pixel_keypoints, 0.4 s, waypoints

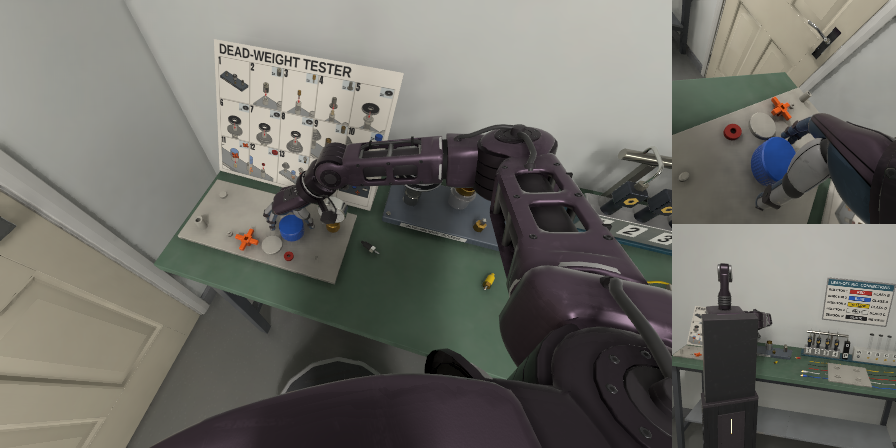R -99 1 629, 0 53 85, -100 -3 2, 74, tips 12 -4 105, 20 82 106, 6 82 105, -9 34 56, -18 33 50. Base. Head -12 58. Camera 568, 0 -53 -85

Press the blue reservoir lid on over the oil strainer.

R447449500471499501440498500t500512500i500489500m500487500r500500500l500500500 B500500500
